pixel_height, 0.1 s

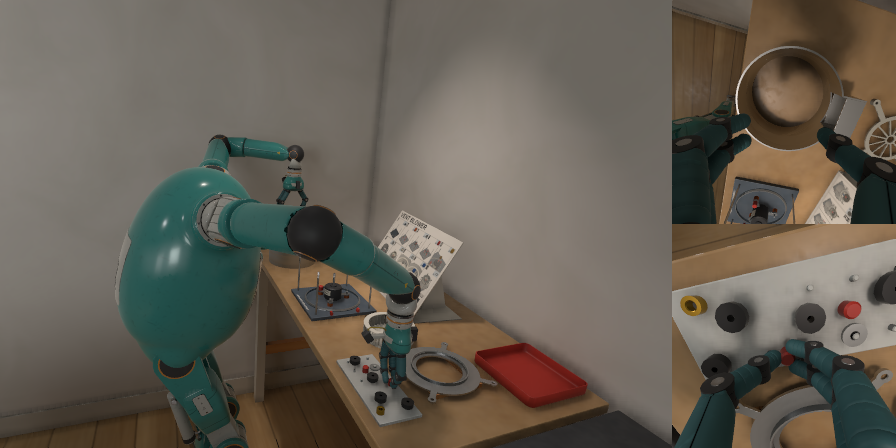R 177 587 845, 1 100 2, -23 -1 97, 5, tips 0 -11 145, 12 10 146, -12 12 146. L -150 399 1666, 0 100 1, 83 -1 56, 68, tips 0 43 145, 12 -42 147, -12 -42 147. Base. Camera 615, 2 25 97, 100 -8 0

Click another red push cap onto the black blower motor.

R390368048500501500495t500510496i500493497m500492497 L291210217500500500501t500500500i500500500m500499500
